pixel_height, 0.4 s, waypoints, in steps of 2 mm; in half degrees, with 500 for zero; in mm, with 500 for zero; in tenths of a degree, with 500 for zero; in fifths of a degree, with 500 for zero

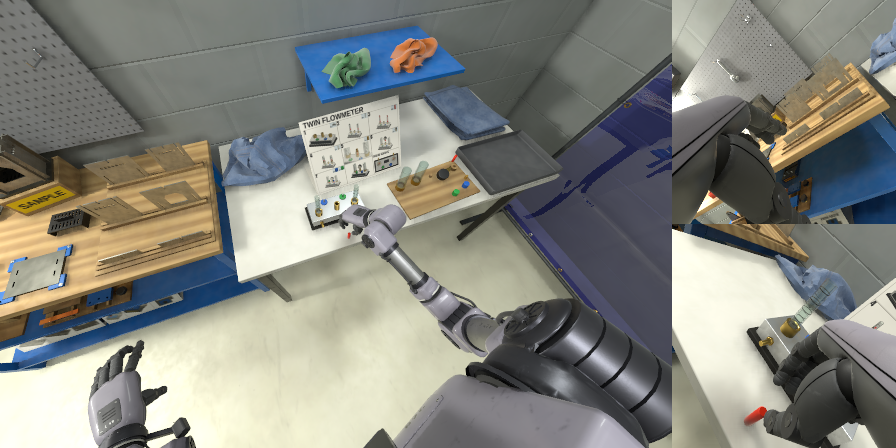R 50 738 370, -6 100 5, -76 -8 65, 26, tips 15 27 124, 22 68 125, 5 68 125, -11 40 66, -27 38 60. L -422 598 -54, -35 88 33, 49 47 -73, 96, tips 15 12 123, 26 -105 124, 5 -106 125, -16 -106 122, -40 -102 103. Base. Head -39 62. Camera 1614, 0 88 47, 100 0 0

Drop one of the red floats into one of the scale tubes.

R349230428500500500501t500500500i500499501m500501500l500500500 L147368508500500500500 B500500500
